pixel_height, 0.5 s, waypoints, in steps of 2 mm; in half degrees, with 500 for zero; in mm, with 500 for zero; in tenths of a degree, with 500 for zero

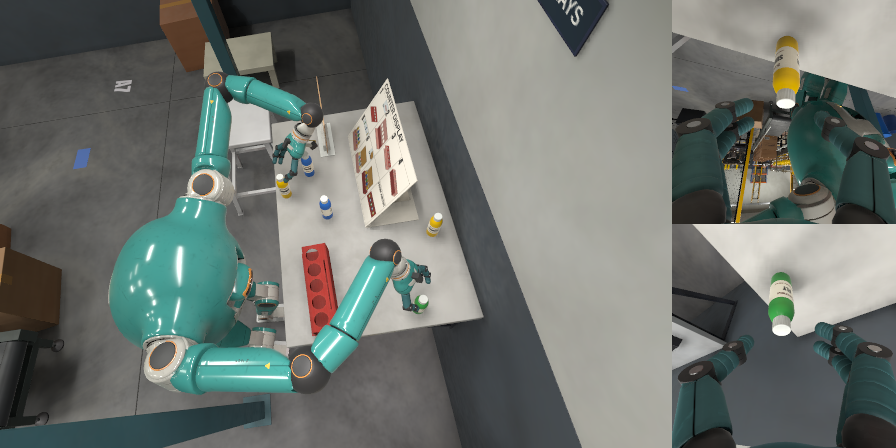R 157 957 242, 44 88 -17, 36 0 93, 67, tips 0 -43 146, 12 42 147, -12 42 147. L -262 958 681, -54 81 -24, 40 0 -92, 68, tips 0 43 146, 12 -42 147, -12 -42 147. Base. Camera 1928, -7 90 44, 100 8 0

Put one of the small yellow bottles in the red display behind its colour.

R418292486500500500501t500500500i500500500m500500500 L282180455500500500483t500491499i500508500m500508500
